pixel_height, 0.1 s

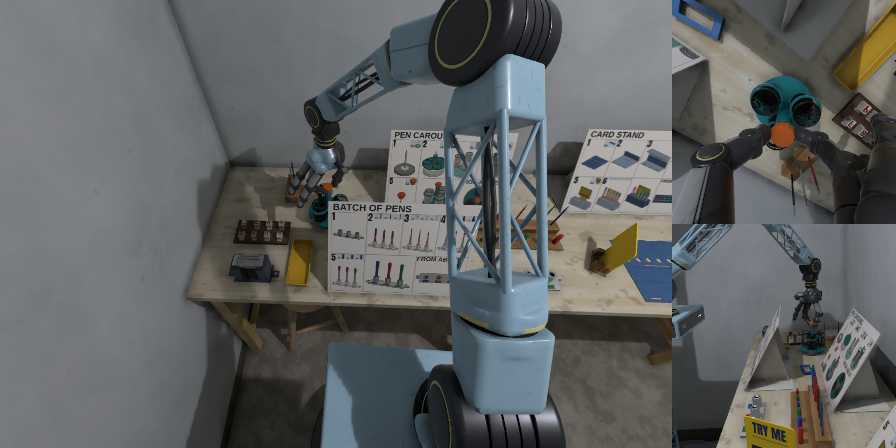R -29 734 695, 0 100 0, -86 0 -51, 27, tips 0 -28 175, 30 114 165, 0 23 177, -30 114 165. Camera 897, 0 81 59, 100 0 0

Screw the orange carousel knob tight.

R326184163500545500485t500515495i500492505m500479492r500492505
